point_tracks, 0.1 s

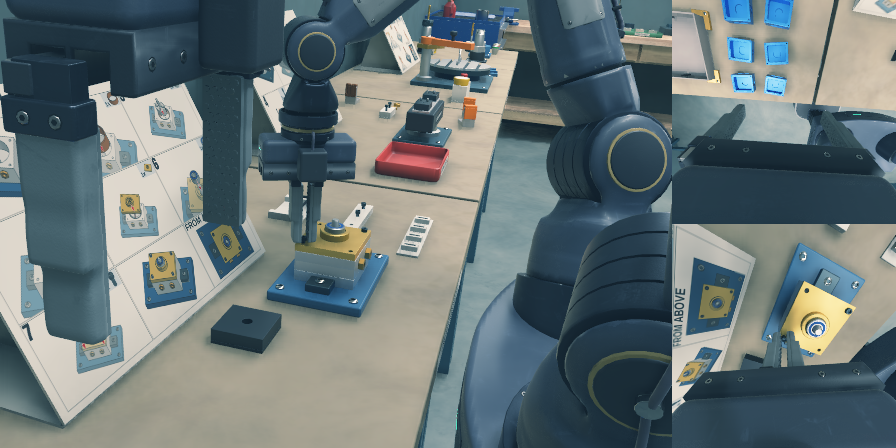R -40 9 857, -5 94 35, 97 -3 23, 7. L -73 8 291, -7 93 36, 27 -33 90, 110. Base. Camera 402, 7 -93 -36
0: (306.5, 136.0, 0.815)
1: (292.0, 230.5, 0.854)
2: (313.5, 229.9, 0.860)
10: (155.9, -64.6, 0.247)
11: (227.6, 195.8, 0.350)
12: (68.0, 310.0, 0.232)
base: (0.000, 0.000, 0.000)

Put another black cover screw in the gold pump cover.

0: (306.8, 136.7, 0.814)
1: (293.3, 229.9, 0.857)
2: (309.1, 232.1, 0.854)
10: (154.9, -64.2, 0.247)
11: (226.8, 196.1, 0.349)
12: (66.7, 310.7, 0.232)
